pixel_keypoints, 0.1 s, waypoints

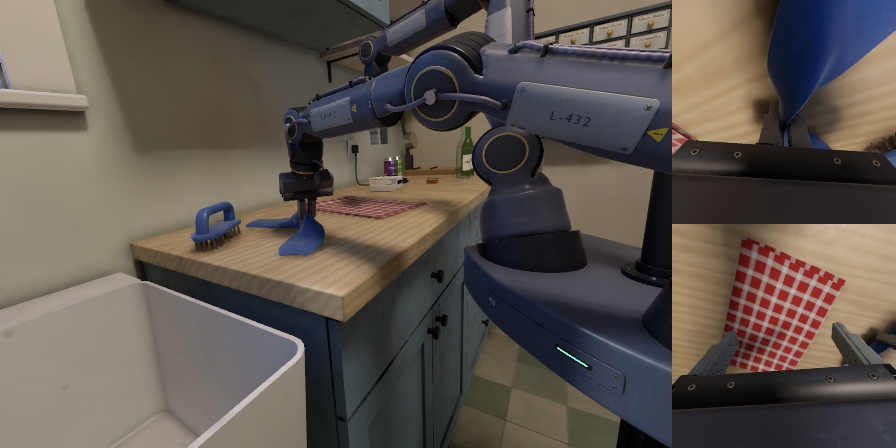R 122 -235 857, 8 97 23, -35 24 -91, 110. L -69 -3 716, -4 87 50, -93 15 -33, 9. Camera 1095, -8 -97 -23

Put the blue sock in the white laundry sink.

R540305499 L466373461462454465471452462
